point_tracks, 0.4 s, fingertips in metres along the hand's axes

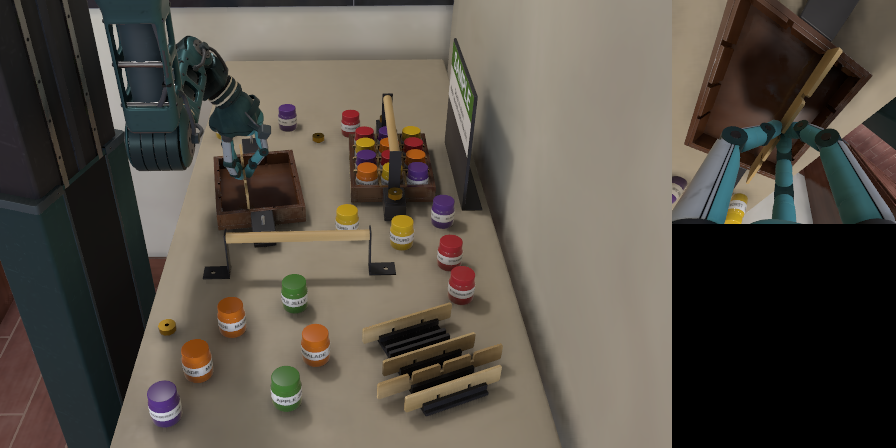R -182 -102 1387, 1 82 57, -98 12 -14, 0, tips 0 -11 152, 5 3 151, -5 3 151. Base. Camera 1632, -1 -81 -59
0: (234.6, 113.5, 1.318)
1: (245.8, 169.5, 1.389)
2: (235.3, 170.6, 1.386)
3 thumb: (0.000, -0.011, 0.152)
4 index: (0.005, 0.003, 0.151)
5 middle: (-0.005, 0.003, 0.151)
base: (0.000, 0.000, 0.000)

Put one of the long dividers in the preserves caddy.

0: (232.7, 115.6, 1.318)
1: (254.0, 169.9, 1.392)
2: (223.4, 172.7, 1.385)
3 thumb: (0.000, 0.020, 0.130)
4 index: (-0.028, -0.016, 0.118)
5 middle: (0.028, -0.016, 0.119)
